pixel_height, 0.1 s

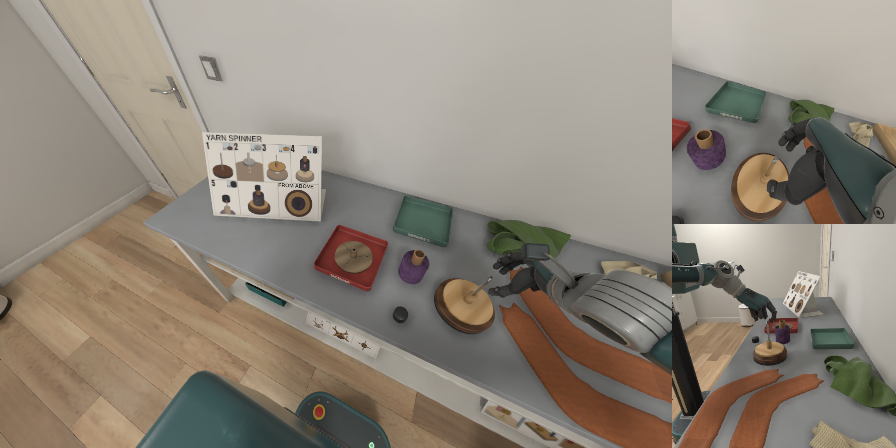R 355 448 238, -24 95 22, 61 -3 79, 53, tips 15 13 124, 24 80 125, 6 80 125, -10 40 66, -22 39 59. Base. Camera 630, 0 74 67, 100 0 0

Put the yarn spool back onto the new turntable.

R469264177493473489499t500500500m500500500r500500500l500500500 B500500500
